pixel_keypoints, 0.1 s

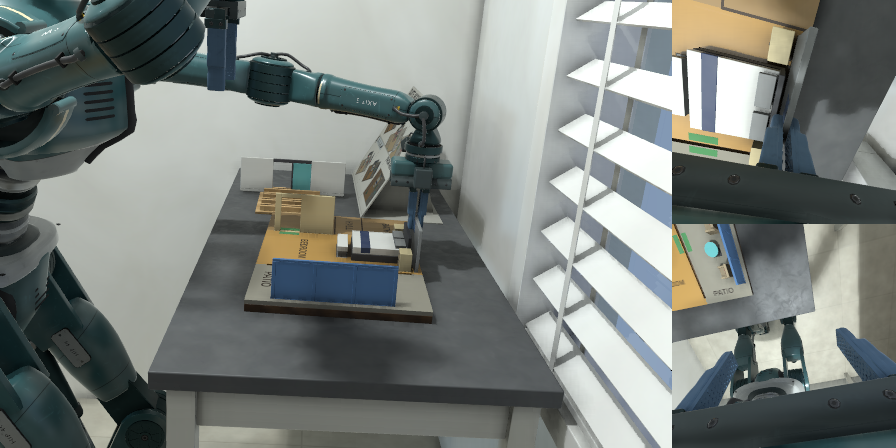R -147 -192 916, -7 95 31, 3 31 -95, 110. L 151 -3 1349, -7 95 31, 100 7 1, 5. Base. Camera 487, 7 -95 -31

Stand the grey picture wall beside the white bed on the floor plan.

R388138500 L585405500588497500567495500 B500500500
